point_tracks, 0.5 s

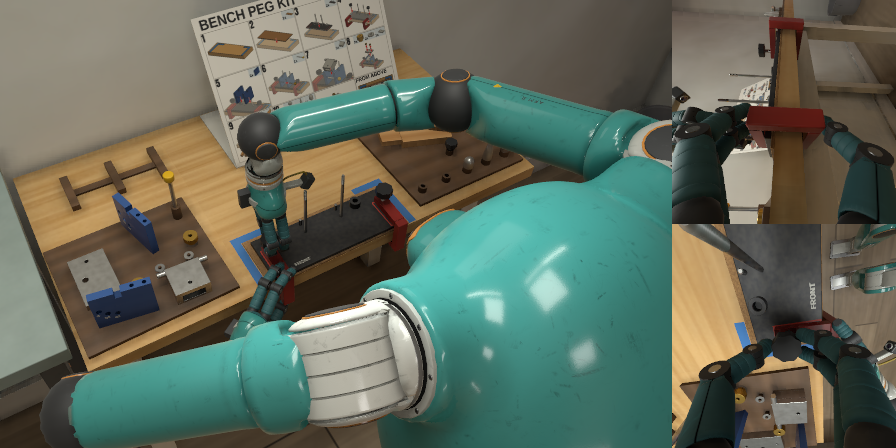R -117 23 1133, -3 65 76, 43 69 -58, 24, tips 0 -20 145, 12 21 147, -12 22 147. L -92 112 1149, 44 -67 60, -3 66 75, 70, tips 0 46 145, 12 -42 147, -12 -42 147. Base. Camera 934, 3 -66 -75
0: (264.8, 189.0, 1.042)
1: (263.9, 227.4, 1.146)
2: (273.2, 245.0, 1.120)
3: (0.000, -0.020, 0.145)
4: (0.012, 0.021, 0.147)
5: (-0.012, 0.022, 0.147)
10: (248.5, 337.6, 1.076)
11: (284.2, 300.0, 1.183)
12: (282.8, 270.4, 1.115)
13: (0.000, 0.046, 0.145)
14: (0.012, -0.042, 0.147)
15: (-0.012, -0.042, 0.147)
base: (0.000, 0.000, 0.000)

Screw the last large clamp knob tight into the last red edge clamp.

0: (265.8, 189.4, 1.041)
1: (275.1, 231.3, 1.140)
2: (264.2, 241.4, 1.125)
3: (0.000, -0.006, 0.140)
4: (0.012, 0.010, 0.144)
5: (-0.012, 0.009, 0.143)
10: (248.6, 337.3, 1.076)
11: (284.2, 297.6, 1.177)
12: (283.0, 272.7, 1.120)
13: (0.000, 0.020, 0.142)
14: (0.012, -0.026, 0.145)
15: (-0.012, -0.025, 0.145)
